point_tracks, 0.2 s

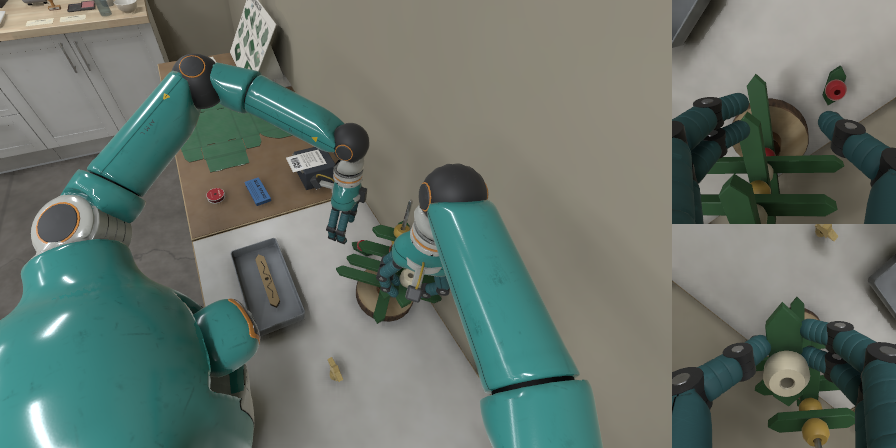R 121 110 571, -5 61 79, -95 -28 16, 20, tips 0 -18 144, 12 19 146, -12 19 145. L 22 7 801, -2 67 74, 42 -67 62, 52, tips 0 35 145, 12 -34 147, -12 -34 147. Base. Camera 1646, 2 -63 -78
0: (425.2, 249.1, 0.476)
1: (418.1, 291.7, 0.568)
2: (394.7, 284.2, 0.574)
3: (0.000, -0.018, 0.144)
4: (0.012, 0.019, 0.146)
5: (-0.012, 0.019, 0.145)
10: (346.5, 188.0, 0.713)
11: (350.3, 216.0, 0.823)
12: (338.1, 236.3, 0.779)
13: (0.000, 0.035, 0.145)
14: (0.012, -0.034, 0.147)
15: (-0.012, -0.034, 0.147)
base: (0.000, 0.000, 0.000)

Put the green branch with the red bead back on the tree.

0: (429.4, 219.5, 0.454)
1: (416.9, 267.4, 0.547)
2: (401.5, 262.7, 0.551)
3: (0.000, -0.001, 0.137)
4: (0.012, 0.006, 0.141)
5: (-0.012, 0.006, 0.141)
10: (355.9, 189.3, 0.761)
11: (358.5, 215.2, 0.872)
12: (345.9, 234.0, 0.829)
13: (0.000, 0.035, 0.146)
